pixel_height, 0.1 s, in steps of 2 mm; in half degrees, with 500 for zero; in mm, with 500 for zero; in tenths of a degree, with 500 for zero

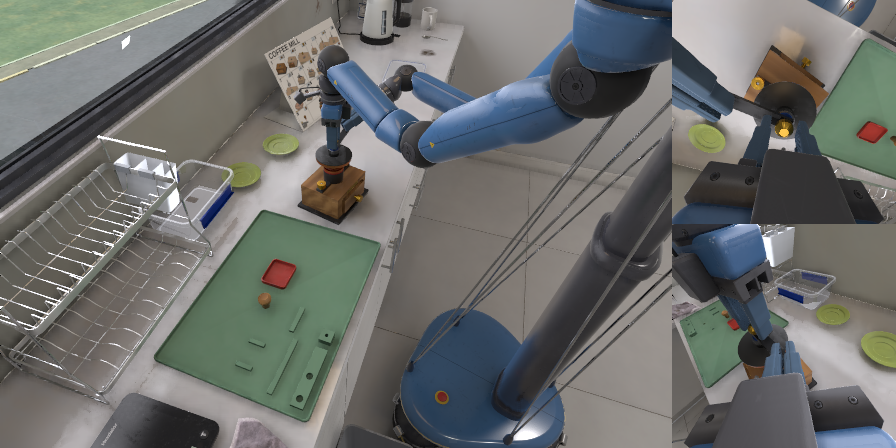R 35 664 1056, -79 41 -47, -51 0 86, 7. L -2 666 979, 0 100 0, -15 0 -99, 35. Base. Camera 1737, 1 71 70, 100 -1 0

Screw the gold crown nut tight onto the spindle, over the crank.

R345123537500500500493 L332139536500447500500
